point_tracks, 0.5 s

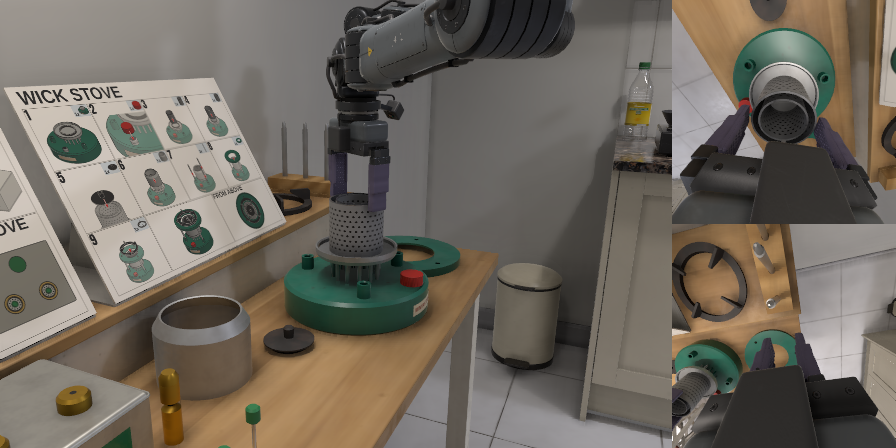R 34 -215 1266, -12 94 33, 44 -24 87, 32. L 34 -44 931, 0 96 28, -56 -23 79, 94. Base. Camera 400, 0 -96 -27
0: (358.3, 68.3, 1.227)
1: (345.8, 125.8, 1.243)
2: (355.5, 123.5, 1.288)
10: (356.9, 120.1, 0.897)
11: (336.2, 189.0, 0.976)
12: (378.2, 202.8, 0.886)
base: (0.000, 0.000, 0.000)

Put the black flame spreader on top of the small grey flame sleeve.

10: (331.6, 93.7, 0.834)
11: (325.6, 172.3, 0.893)
12: (338.3, 179.5, 0.842)
